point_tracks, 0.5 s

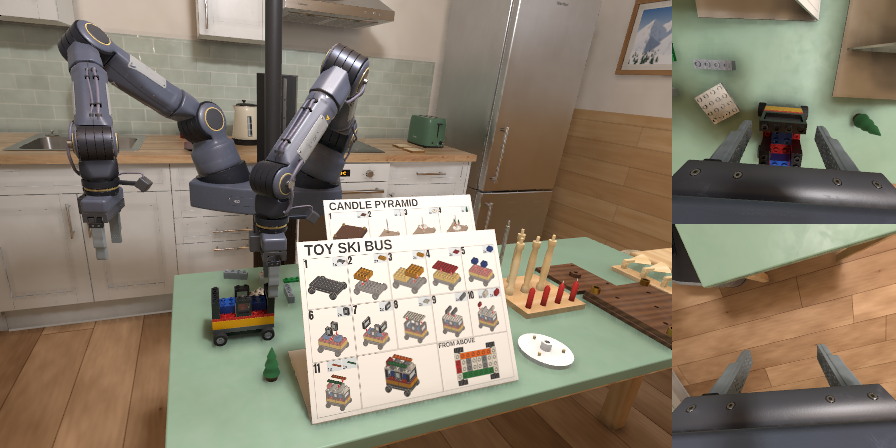R -499 47 880, -7 94 34, 17 35 -92, 80. L -141 123 859, -7 94 34, 28 35 -90, 78. Base. Camera 1298, 6 -94 -34
0: (101.6, 192.0, 0.839)
1: (116.2, 235.8, 0.926)
2: (100.3, 253.9, 0.834)
10: (270.4, 228.2, 0.818)
11: (272.5, 291.5, 0.815)
12: (266.6, 269.8, 0.903)
base: (0.000, 0.000, 0.000)

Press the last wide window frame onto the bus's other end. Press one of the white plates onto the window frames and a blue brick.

0: (178.7, 193.1, 0.878)
1: (193.4, 235.3, 0.967)
2: (169.3, 251.8, 0.872)
10: (280.3, 160.0, 0.781)
11: (280.5, 226.7, 0.775)
12: (277.2, 209.6, 0.869)
base: (0.000, 0.000, -0.001)
